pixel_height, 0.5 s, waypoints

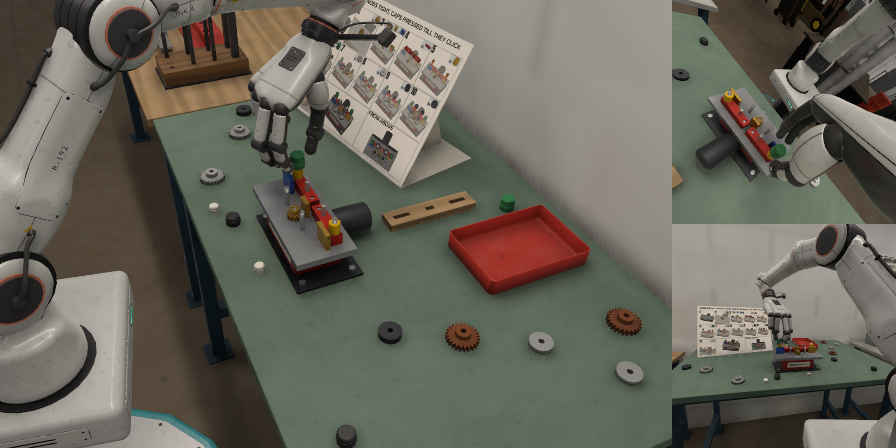R -68 614 943, 0 100 1, -70 1 -71, 45, tips 21 33 177, 34 100 178, 9 99 178, -14 57 94, -30 55 85. Base. Camera 755, 0 64 77, 100 0 0

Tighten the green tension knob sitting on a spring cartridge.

R295151142499389499499t500500500i500500500m500500500r500500500l500500500 B500500500
